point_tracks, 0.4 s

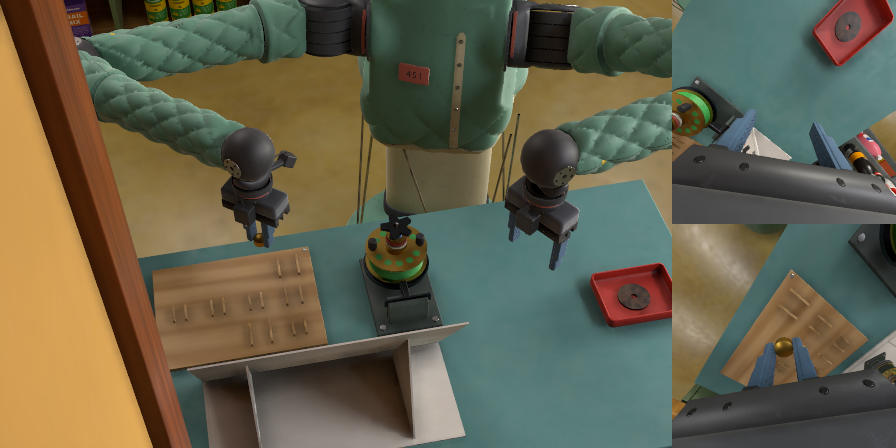R -137 22 1846, 4 66 75, 87 35 -35, 25. L 329 39 1695, 4 66 75, 68 53 -50, 75. Camera 1514, -4 -66 -75
0: (252.7, 189.7, 1.756)
1: (248.7, 230.9, 1.853)
2: (269.6, 239.6, 1.838)
10: (542.4, 197.4, 1.605)
11: (556.7, 262.5, 1.671)
12: (511.7, 231.1, 1.719)

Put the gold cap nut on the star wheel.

0: (277.0, 175.7, 1.728)
1: (276.6, 221.8, 1.820)
2: (287.8, 223.5, 1.816)
10: (542.4, 197.2, 1.605)
11: (556.7, 262.4, 1.671)
12: (511.7, 230.9, 1.719)
